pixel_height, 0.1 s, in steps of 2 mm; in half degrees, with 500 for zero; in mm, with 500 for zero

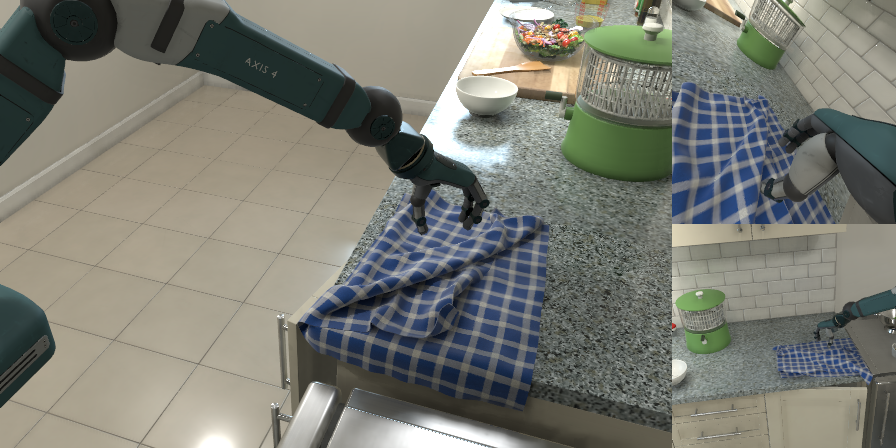R 168 511 788, 7 100 7, 97 -8 25, 52, tips 15 13 124, 21 80 125, 4 80 125. Camera 1523, 0 55 84, 100 -1 0

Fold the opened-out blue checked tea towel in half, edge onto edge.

R441238502505513504500t500500500i500500500m500500500
